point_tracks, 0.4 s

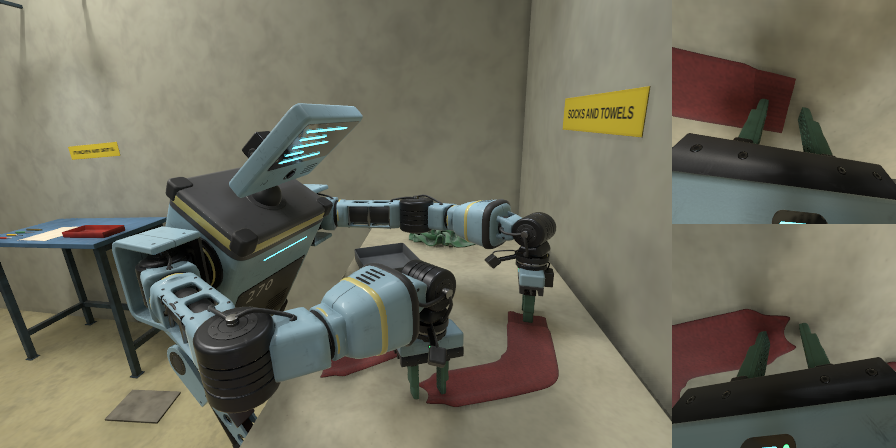R 168 299 612, 9 96 28, -99 12 -12, 40. L 463 212 811, 9 96 28, 43 -29 85, 40. Base. Camera 1326, -9 -96 -28
0: (426.2, 329.6, 0.578)
1: (442.6, 383.7, 0.615)
2: (411.4, 389.6, 0.608)
10: (529.9, 264.9, 0.777)
11: (525.7, 304.4, 0.836)
12: (527.1, 317.2, 0.785)
base: (0.000, 0.000, 0.000)

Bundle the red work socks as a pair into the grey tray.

0: (427.2, 331.6, 0.580)
1: (441.5, 385.7, 0.616)
2: (414.7, 391.1, 0.610)
10: (529.8, 267.0, 0.777)
11: (525.6, 307.2, 0.832)
12: (526.9, 318.4, 0.788)
